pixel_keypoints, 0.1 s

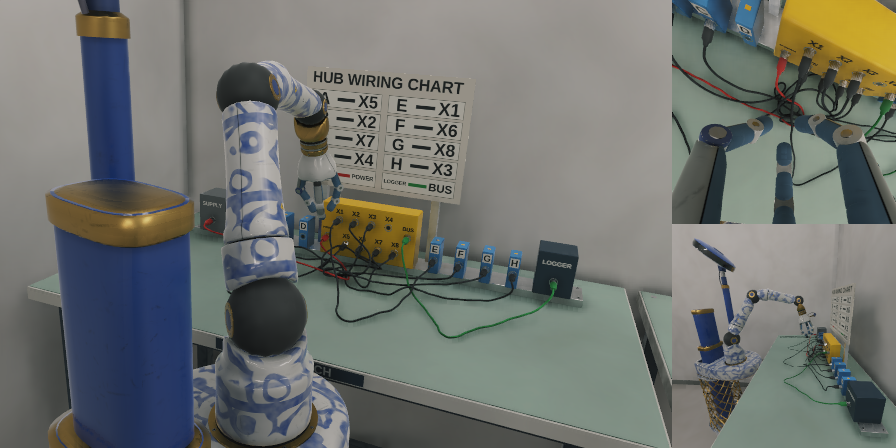R -34 -36 1311, 9 84 54, 87 20 -45, 28, tips 0 -22 147, 19 11 147, -19 11 147. Base. Camera 545, 6 -95 -31

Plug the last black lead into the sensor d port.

R478407500474473501495479499t500500500i500500501m500500500 B494521500
